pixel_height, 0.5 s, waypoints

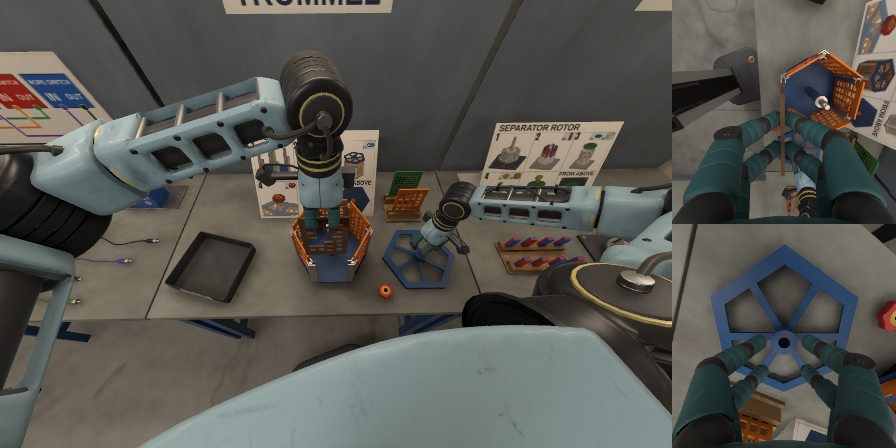R 274 611 321, 0 100 0, -85 0 -52, 36, tips 19 -26 131, 19 26 131, -19 26 131, -19 -26 131. L -23 343 238, -1 100 0, -2 0 100, 0, tips 19 6 131, 19 -8 131, -19 -8 130, -19 6 130. Base. Camera 692, 0 83 55, 100 0 0

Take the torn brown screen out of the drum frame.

R425246082500500500499t500500500i500500500m500500500r500500500 L238219330500513499500t500485492i500524486m500522487r500479488 B500500500
